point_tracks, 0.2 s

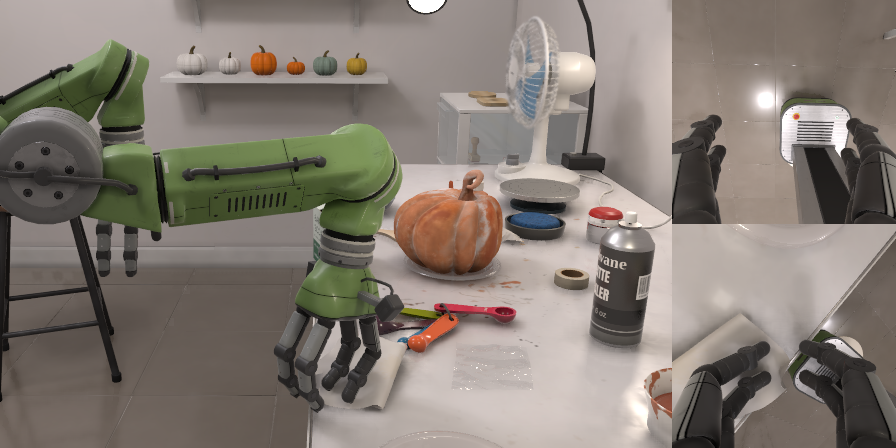R -13 185 798, -15 97 18, -74 1 -67, 30, tips 18 -22 146, 18 24 147, -18 24 146, -18 -23 146. L -300 37 1040, -1 95 30, 1 30 -95, 126, tips 18 74 147, 18 -74 147, -18 -74 147, -18 74 147. Camera 1187, 0 -95 -30
0: (339.6, 285.6, 0.776)
1: (339.4, 383.7, 0.815)
2: (306.1, 390.8, 0.782)
3: (0.018, -0.022, 0.146)
4: (0.018, 0.024, 0.147)
5: (-0.018, 0.024, 0.146)
6: (-0.018, -0.023, 0.146)
10: (124.0, 168.2, 1.004)
11: (116.7, 265.8, 0.971)
12: (143.3, 232.2, 1.110)
13: (0.018, 0.074, 0.147)
14: (0.018, -0.074, 0.147)
15: (-0.018, -0.074, 0.147)
16: (-0.018, 0.074, 0.147)

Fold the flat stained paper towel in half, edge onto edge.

0: (348.4, 291.0, 0.772)
1: (348.9, 389.2, 0.811)
2: (310.6, 394.8, 0.781)
3: (0.018, -0.026, 0.147)
6: (-0.018, -0.024, 0.147)
10: (124.5, 168.1, 1.004)
11: (117.3, 265.8, 0.970)
12: (143.8, 232.1, 1.110)
